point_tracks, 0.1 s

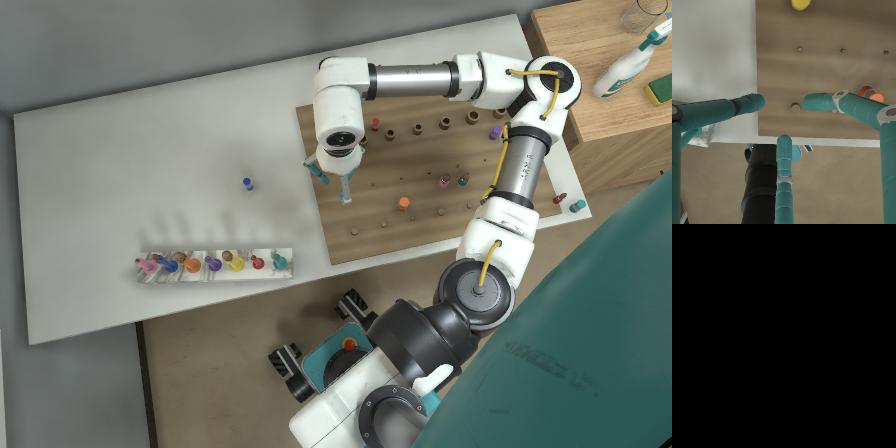R 6 -87 1074, 1 28 96, 97 25 -8, 40, tips 0 -27 199, 23 13 200, -23 14 199. Base. Camera 1212, 0 -26 -97
0: (337.9, 160.8, 0.959)
1: (324.5, 179.5, 1.077)
2: (351.4, 186.2, 1.072)
3: (0.000, -0.027, 0.199)
4: (0.023, 0.013, 0.200)
5: (-0.023, 0.014, 0.199)
base: (0.000, 0.000, 0.000)

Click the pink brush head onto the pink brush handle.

0: (370.3, 153.6, 0.964)
1: (353.4, 173.6, 1.081)
2: (380.6, 178.7, 1.077)
